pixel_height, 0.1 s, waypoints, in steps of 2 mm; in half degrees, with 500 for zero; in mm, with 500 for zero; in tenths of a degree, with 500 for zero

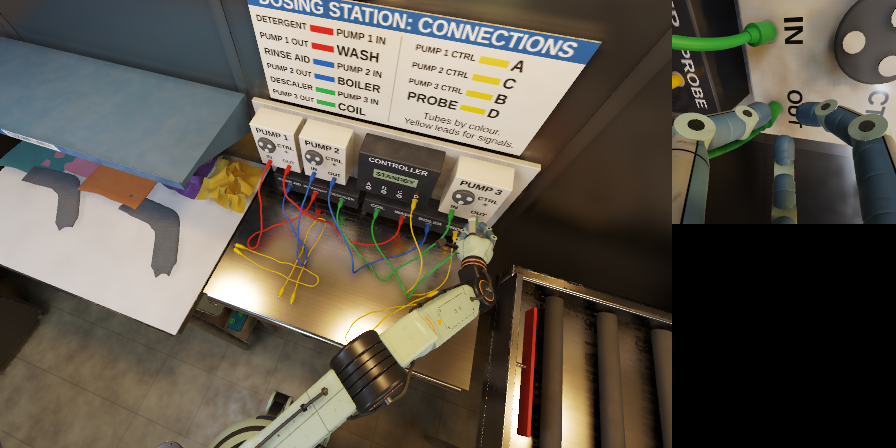R 383 808 438, 31 28 91, 59 -80 5, 24, tips 0 -20 146, 17 10 146, -17 10 146. Base. Camera 1909, -2 88 48, 100 2 0

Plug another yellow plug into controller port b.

R478233559509524501502t500499500i501501500m499501500 B500500500
